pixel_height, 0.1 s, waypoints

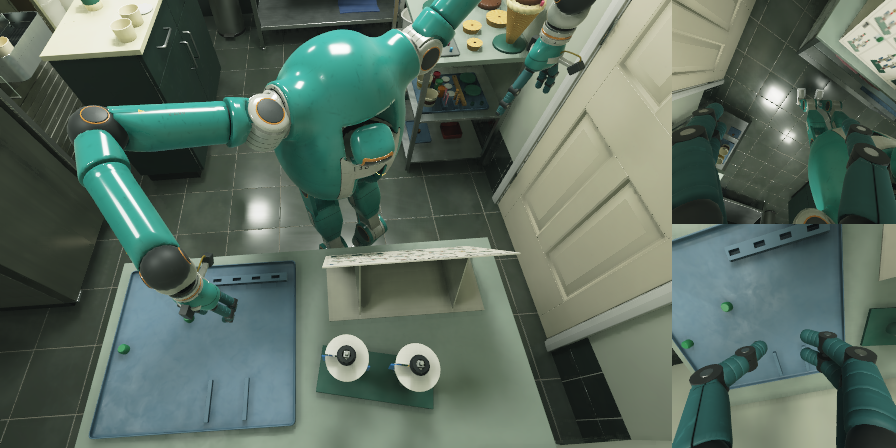R -287 738 225, 0 100 0, 99 0 -13, 36, tips 0 -27 145, 12 26 146, -12 26 146. L 435 578 695, 0 100 0, -83 0 -55, 126, tips 0 75 145, 12 -74 147, -12 -74 147. Base. Camera 939, -3 86 51, 100 3 0

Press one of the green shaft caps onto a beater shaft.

R200308181500498500499t500500500i500500500m500500500 L522096360500500500500 B500500500
